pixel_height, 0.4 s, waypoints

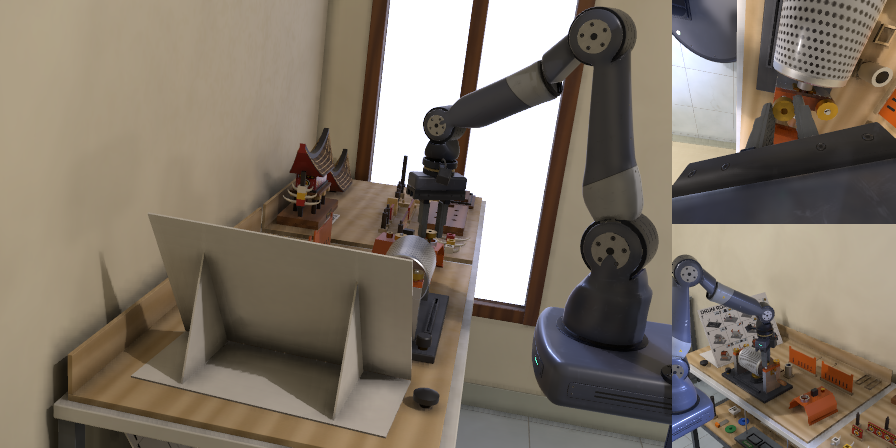R 237 455 1542, 0 100 0, -96 0 -28, 25. Base. Camera 634, 3 28 96, 100 -9 0

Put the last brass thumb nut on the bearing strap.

R429232177500500500492 B500500500
